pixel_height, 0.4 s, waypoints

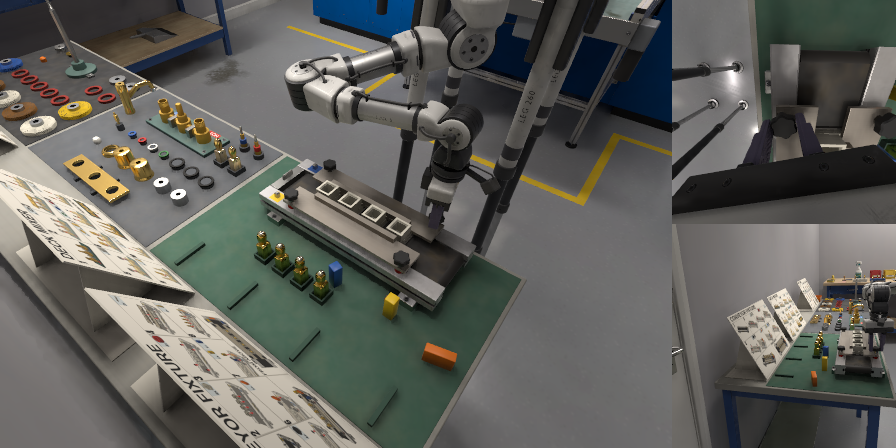R 217 612 597, 0 100 0, -42 0 -91, 32. Base. Camera 715, 0 73 69, 100 0 0

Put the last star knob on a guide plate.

R435216102500591500468 B500500500
